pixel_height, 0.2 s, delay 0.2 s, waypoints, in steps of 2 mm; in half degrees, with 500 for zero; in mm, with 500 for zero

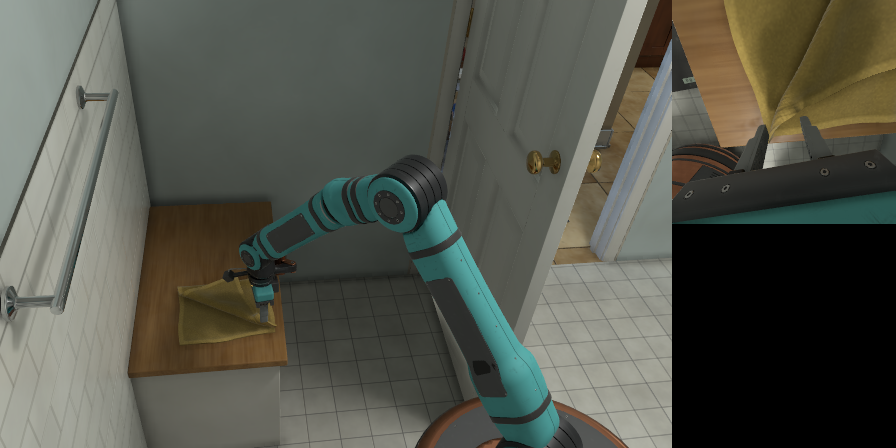R -136 1299 1200, 0 100 0, -27 0 96, 45. Camera 1784, 3 63 77, 100 -5 0

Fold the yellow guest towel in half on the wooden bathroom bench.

R252281257499413500500
